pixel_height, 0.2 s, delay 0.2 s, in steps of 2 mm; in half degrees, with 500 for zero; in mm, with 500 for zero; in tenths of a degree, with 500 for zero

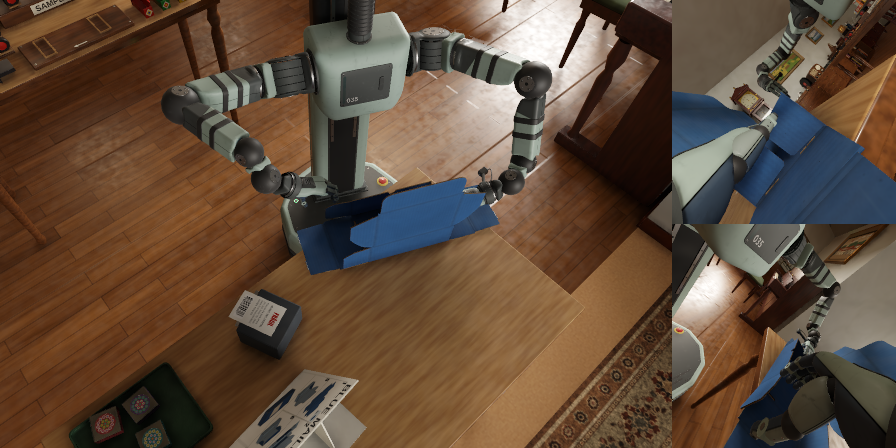R -32 1133 807, 18 98 7, 93 -19 31, 61, tips 13 2 105, 17 76 105, 3 76 105, -10 76 102. L 315 1232 830, -54 83 -17, 79 56 25, 25, tips 46 -87 62, 22 -120 82, 3 -129 85, -16 -121 83. Base. Camera 2017, 1 84 54, 100 -1 0

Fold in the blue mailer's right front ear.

R313200426502484495500t500500500i500500500m500500500 L441213389501501498496t500500500i506506505m500500501r498502503 B500500500
